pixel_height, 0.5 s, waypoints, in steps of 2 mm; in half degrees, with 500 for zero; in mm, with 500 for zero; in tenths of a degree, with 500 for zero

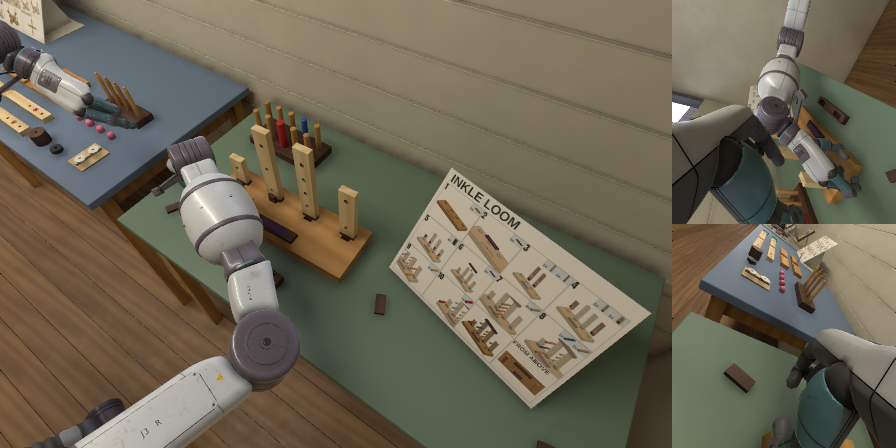R -415 794 698, 0 100 8, -61 -6 79, 25, tips 24 27 133, 25 89 135, 9 54 93. L -520 557 719, 44 82 38, -75 10 66, 37, tips 21 -19 153, 21 -97 155, 9 -54 93. Base. Camera 1637, -2 81 59, 100 3 0

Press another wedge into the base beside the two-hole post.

R178196411473509532500t500500499i499500500m500500500 L118117540t500500500i500500500m500500500
